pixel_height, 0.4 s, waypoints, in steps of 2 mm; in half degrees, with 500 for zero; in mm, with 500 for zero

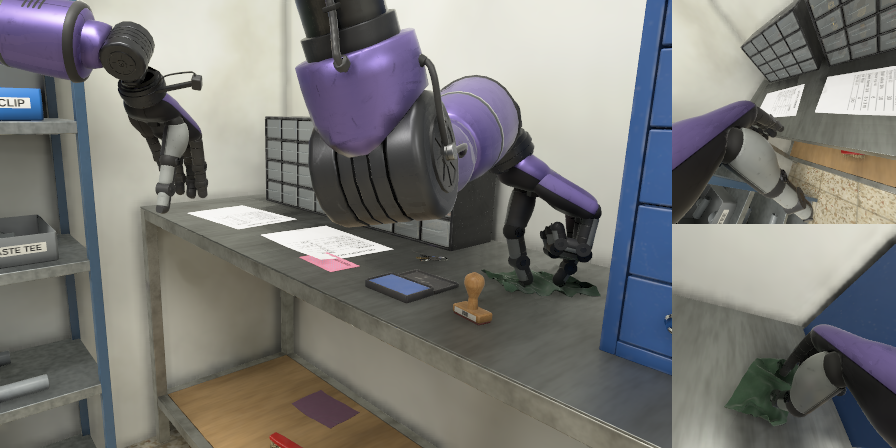R 399 301 935, 0 100 0, 100 0 3, 19, tips 27 50 217, 27 115 218, 11 76 127, -17 71 113, -37 69 102. L -349 197 1160, 0 100 0, -11 0 -99, 168, tips 26 19 216, 37 -182 218, 7 -183 219, -22 -184 213, -49 -181 180. Camera 1207, 0 22 98, 100 -1 0

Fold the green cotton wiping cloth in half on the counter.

R541276450499500502481t502518495i503481495m500499491r500501492l501502493 L182195504
